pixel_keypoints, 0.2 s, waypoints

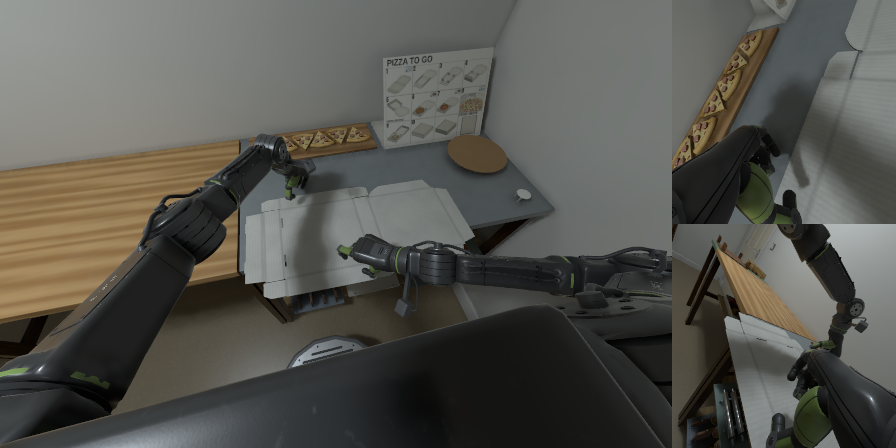R 46 107 611, -29 38 88, -82 -57 -3, 30, tips 16 16 107, 16 78 108, 6 44 75, -10 40 66, -22 39 60. L -127 -100 775, -10 73 67, -39 59 -70, 31, tips 16 -16 107, 16 -78 107, 6 -44 74, -10 -40 66, -21 -39 60. Base. Head -13 56. Camera 1431, 0 -55 -83

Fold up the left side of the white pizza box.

R534549546523574538508558537t500500500i500501500m500500500r500500500l500500500 L461407506458461511464452501t500500500i500500501m501500500r500499500l500500500 B500500500
